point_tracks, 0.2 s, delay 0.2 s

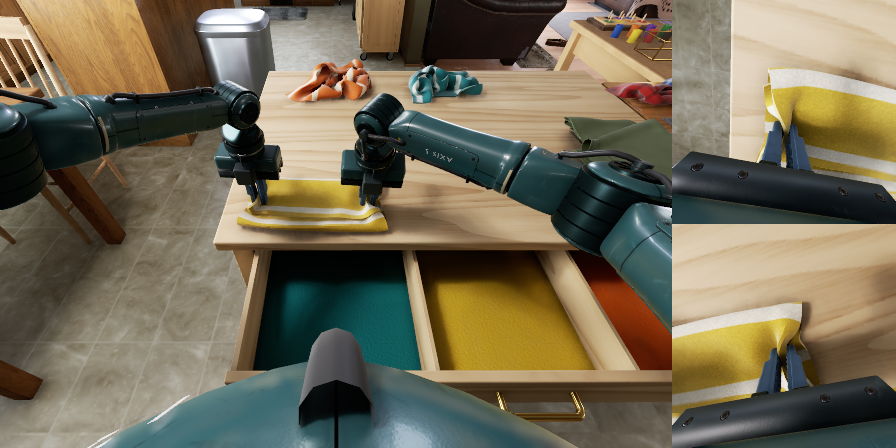R 66 -51 664, 0 50 87, 100 6 -4, 9. L -159 -55 668, 0 63 78, 100 6 -4, 8. Base. Head 0 48. Camera 1281, 0 -67 -74
0: (372.7, 159.1, 0.560)
1: (359.7, 197.7, 0.665)
2: (373.9, 198.5, 0.664)
10: (246.1, 149.9, 0.575)
11: (265.0, 196.9, 0.667)
12: (251.7, 196.2, 0.668)
base: (0.000, 0.000, 0.000)
head: (0.001, 0.837)

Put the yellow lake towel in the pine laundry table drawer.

0: (372.9, 151.2, 0.548)
1: (360.6, 192.2, 0.652)
2: (373.1, 192.9, 0.652)
10: (244.8, 142.0, 0.563)
11: (264.2, 191.1, 0.655)
12: (250.9, 190.4, 0.656)
head: (0.002, 0.837)
